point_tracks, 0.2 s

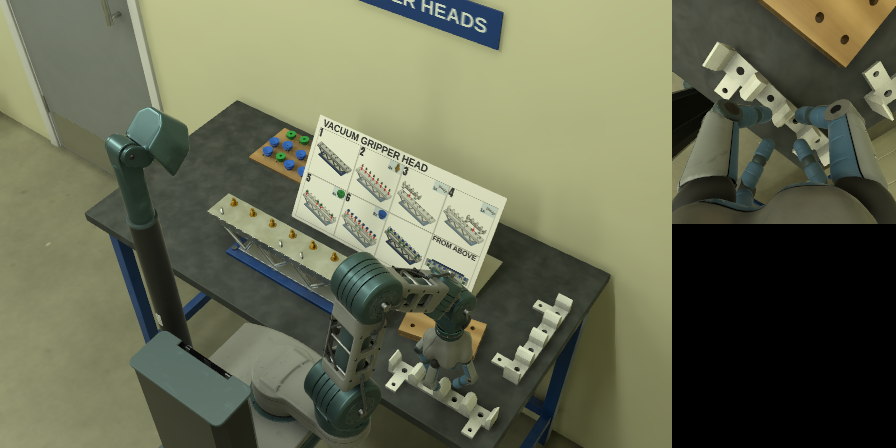R 239 331 1762, 3 70 71, 80 41 -44, 48, tips 0 -34 157, 33 0 157, 0 33 156, -33 0 157. Base. Camera 1579, -3 -70 -71
0: (447.0, 340.9, 1.677)
1: (430.0, 365.5, 1.777)
2: (456.6, 381.0, 1.747)
3: (0.000, -0.034, 0.157)
4: (0.033, 0.000, 0.157)
5: (0.000, 0.033, 0.156)
6: (-0.033, 0.000, 0.157)
base: (0.000, 0.000, 0.000)

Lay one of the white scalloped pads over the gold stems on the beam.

0: (446.9, 341.8, 1.679)
1: (429.3, 366.0, 1.780)
2: (457.1, 382.1, 1.749)
3: (0.000, -0.035, 0.157)
4: (0.035, 0.000, 0.158)
5: (0.000, 0.035, 0.157)
6: (-0.035, 0.000, 0.158)
